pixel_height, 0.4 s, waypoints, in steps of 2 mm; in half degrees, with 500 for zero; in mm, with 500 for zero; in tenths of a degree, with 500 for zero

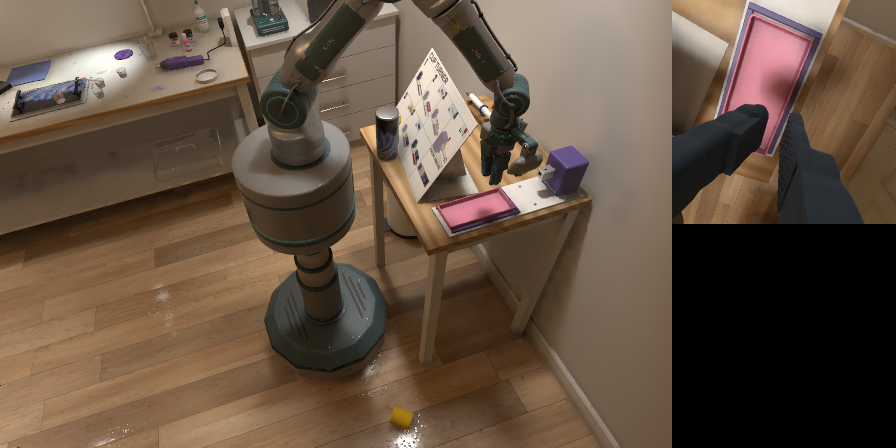R 336 841 858, 1 100 -1, 37 -2 -93, 15. Base. Camera 1843, -7 75 66, 100 10 0

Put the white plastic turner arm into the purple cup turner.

R495172510501499502500 B500500500
